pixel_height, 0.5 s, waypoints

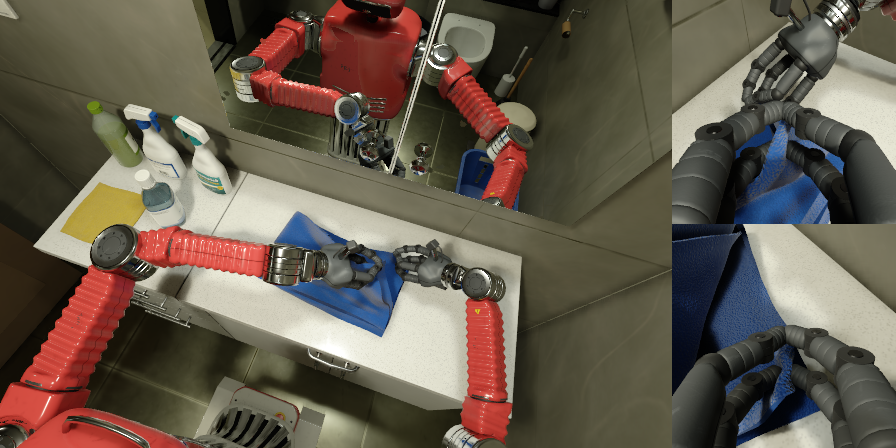R 214 841 372, -59 61 53, 72 10 69, 0, tips 18 -3 147, 18 6 148, -18 8 148, -18 -8 147. L 119 737 303, 80 56 22, 26 0 -96, 0, tips 18 4 147, 18 -6 148, -18 -9 148, -18 7 148. Camera 922, 4 87 49, 100 -5 0

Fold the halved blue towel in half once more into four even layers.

R400259072500500500501t500527483i500461472m500460472r500538473 L371266185t500475484i500540471m500541472r500461473
